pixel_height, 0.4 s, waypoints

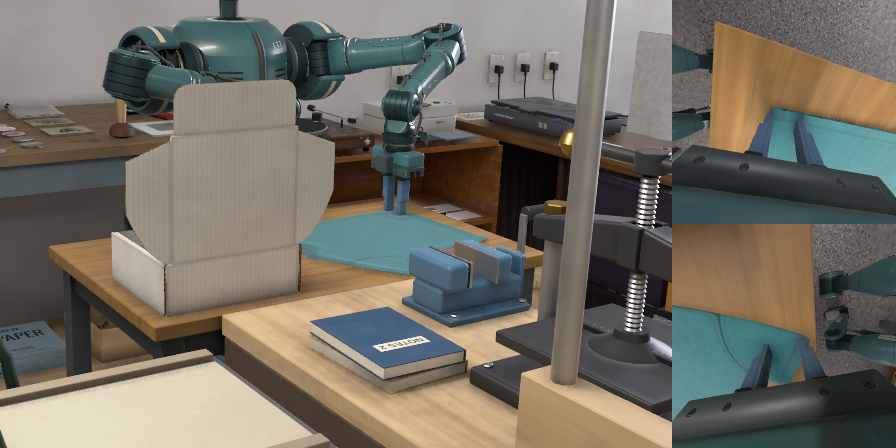R -92 545 2005, 0 100 0, -62 0 79, 36. L 141 547 2097, 0 100 0, 61 0 -79, 29. Base. Camera 561, 1 27 96, 100 -4 0

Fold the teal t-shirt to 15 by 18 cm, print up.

R278215012500500500497 L394207011500500500501 B500500500
